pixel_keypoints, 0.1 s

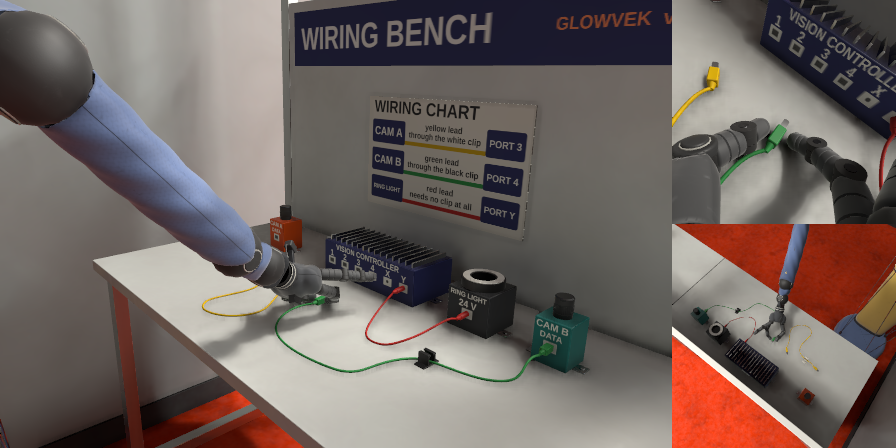R -35 160 1221, 38 32 87, 92 -20 -33, 75, tips 0 -27 177, 15 127 155, -15 15 178. Base. Camera 518, 1 -96 -28

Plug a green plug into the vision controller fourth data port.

R461586501466608500501599501t500501500i500501500m500487494 B500500500
